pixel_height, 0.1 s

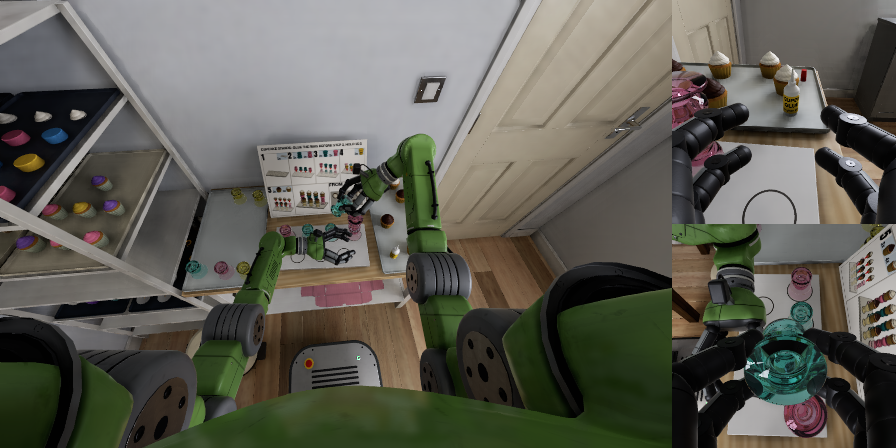R 31 556 438, -66 75 -6, -9 0 100, 27, tips 19 -22 146, 18 21 146, -18 22 146, -18 -22 146. L 44 702 366, 97 23 12, 12 0 -99, 52, tips 18 34 147, 18 -34 147, -18 -34 147, -18 33 147. Base. Camera 811, 0 84 55, 100 0 0

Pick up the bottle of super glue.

R346199259502500481485t499511496i500484495m500481494r500519493 L357248093500496501501i500499500m500500500r500500500 B500500500
